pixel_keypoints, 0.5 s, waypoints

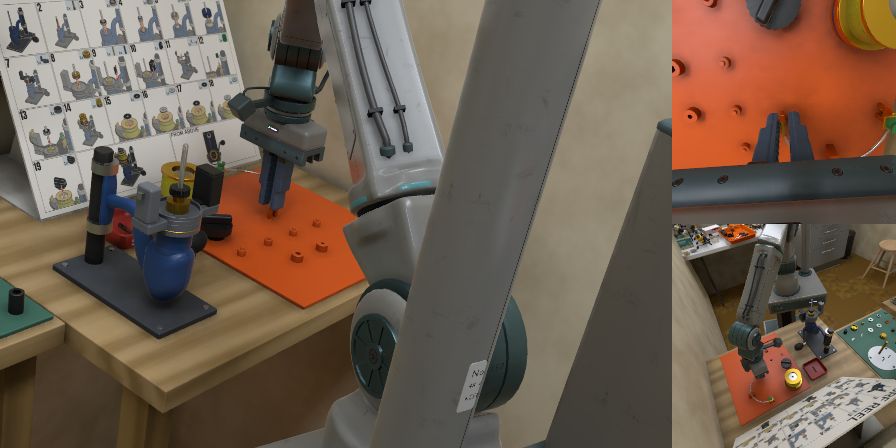R -88 -36 1294, -19 89 42, -78 -40 49, 10. Camera 564, 19 -89 -42

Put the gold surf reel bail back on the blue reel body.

R452318493442446495433437492
